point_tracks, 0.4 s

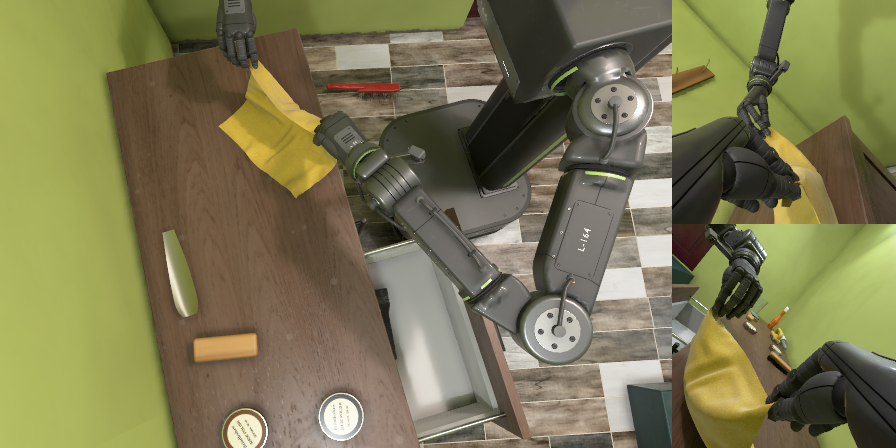R -156 -298 872, 4 66 75, 9 75 -66, 0, tips 12 37 105, 19 43 106, 3 41 106, -11 39 102, -24 39 92. L -5 -165 854, -27 -14 95, 53 80 27, 0, tips 12 -34 106, 16 -43 105, 4 -41 106, -11 -38 103, -24 -39 92. Camera 1719, 1 -22 -98
0: (237.5, -6.4, 0.782)
1: (250.2, 57.7, 0.879)
2: (249.9, 63.4, 0.865)
3: (0.012, 0.037, 0.105)
4: (0.019, 0.043, 0.106)
5: (0.003, 0.041, 0.106)
6: (-0.011, 0.039, 0.102)
7: (-0.024, 0.039, 0.092)
10: (353.0, 127.7, 0.740)
11: (335.2, 135.9, 0.857)
12: (329.3, 126.4, 0.851)
13: (0.012, -0.034, 0.106)
14: (0.016, -0.043, 0.105)
15: (0.004, -0.041, 0.106)
16: (-0.011, -0.038, 0.103)
17: (-0.024, -0.039, 0.092)

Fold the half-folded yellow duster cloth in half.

0: (242.7, -9.4, 0.785)
1: (254.7, 54.7, 0.882)
2: (254.4, 60.3, 0.869)
3: (0.015, 0.056, 0.098)
4: (0.016, 0.031, 0.101)
5: (0.004, 0.035, 0.103)
7: (-0.023, 0.039, 0.092)
10: (353.9, 127.8, 0.741)
11: (336.3, 135.5, 0.858)
12: (330.2, 125.7, 0.852)
13: (0.014, -0.056, 0.098)
14: (0.016, -0.031, 0.101)
15: (0.004, -0.035, 0.103)
16: (-0.011, -0.039, 0.103)
17: (-0.023, -0.039, 0.092)
